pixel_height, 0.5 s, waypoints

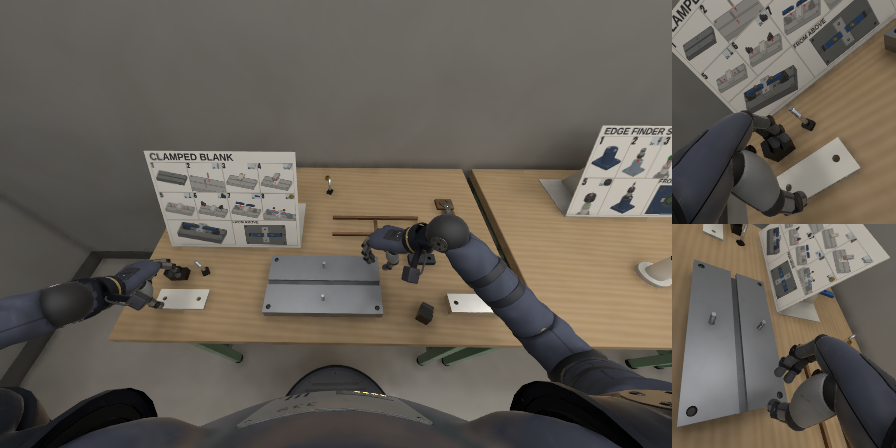R 109 564 294, -1 100 -3, -81 1 58, 27, tips 15 26 125, 24 68 125, 7 68 125, -10 40 66, -21 39 59. L -436 599 237, 0 100 1, -4 1 -100, 66, tips 15 -7 124, 24 -87 125, 6 -88 125, -10 -40 66, -22 -39 60. Base. Camera 683, 0 80 59, 100 0 0

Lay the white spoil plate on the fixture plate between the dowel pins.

R459266160501551499499t500499500i500501500m500500500r500500500l500500500 L169289068500497501499t500500500i500500500m500501500r500500500l500500500 B500500500
